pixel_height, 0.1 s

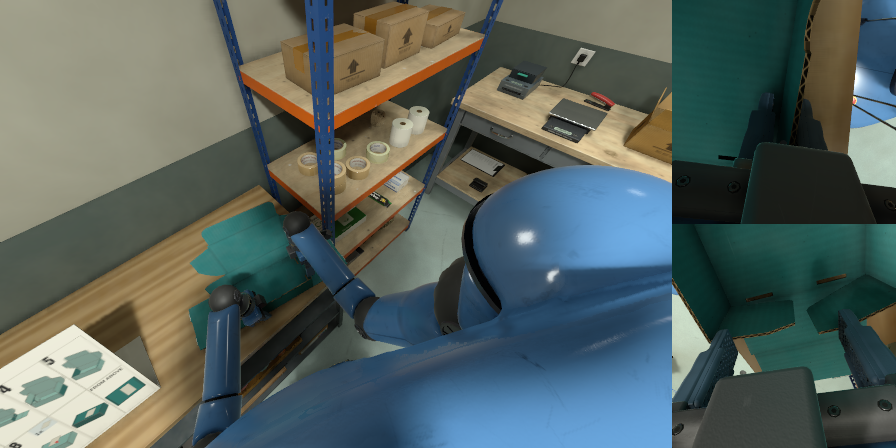R -112 787 412, -1 100 1, -49 -1 87, 93. L -240 852 252, 21 97 13, 52 0 -86, 20. Base. Camera 873, 0 81 59, 100 0 0

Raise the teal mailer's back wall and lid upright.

R304262073499500499501 L263311022500503499526 B500500500
